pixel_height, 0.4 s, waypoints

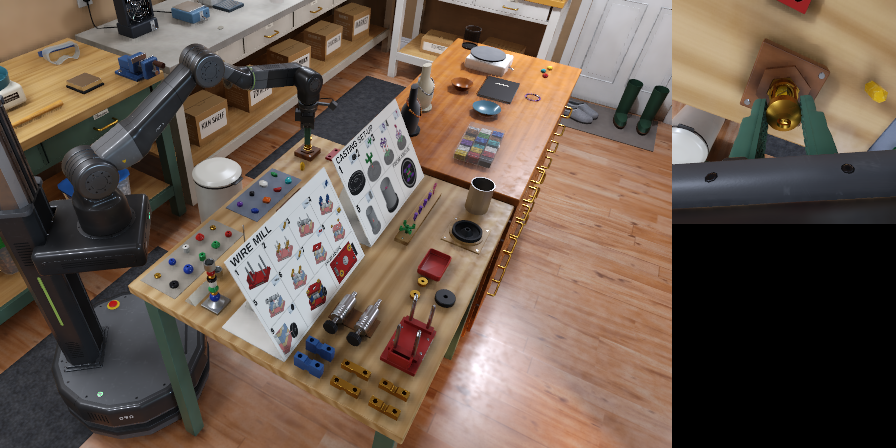R -53 994 1557, 0 100 1, -1 1 -100, 27. Base. Camera 1064, 3 67 74, 100 -5 0

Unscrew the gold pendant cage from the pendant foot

R307138070499500500515 B500500500
